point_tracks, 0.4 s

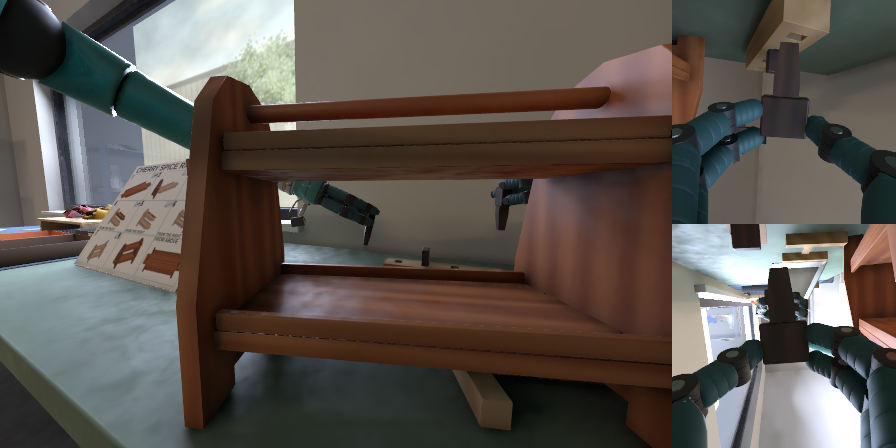R 260 -49 336, -91 21 36, -35 8 -93, 29, tips 0 -22 145, 12 23 147, -12 23 147. L 60 -19 432, 90 43 -2, 7 -10 99, 29, tips 0 23 145, 12 -23 146, -12 -22 147. Base. Head 14 6. Camera 161, 0 -100 -10
0: (616.7, 166.3, 0.293)
1: (502.4, 191.4, 0.359)
2: (514.7, 189.7, 0.313)
3: (0.000, -0.022, 0.145)
4: (0.012, 0.023, 0.147)
5: (-0.012, 0.023, 0.147)
10: (310.1, 187.0, 0.435)
11: (365.3, 212.7, 0.456)
12: (367.0, 214.1, 0.408)
13: (0.000, 0.023, 0.145)
14: (0.012, -0.023, 0.146)
15: (-0.012, -0.022, 0.147)
base: (0.000, 0.000, 0.000)
head: (0.251, 0.100)

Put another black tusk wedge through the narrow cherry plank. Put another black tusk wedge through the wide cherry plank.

0: (652.3, 146.4, 0.274)
1: (527.5, 175.3, 0.329)
2: (540.5, 172.2, 0.296)
3: (0.000, -0.009, 0.141)
4: (0.012, 0.013, 0.144)
5: (-0.012, 0.013, 0.144)
10: (282.3, 184.6, 0.412)
11: (340.4, 211.5, 0.440)
12: (341.9, 212.4, 0.407)
13: (0.000, 0.010, 0.141)
14: (0.012, -0.012, 0.143)
15: (-0.012, -0.012, 0.144)
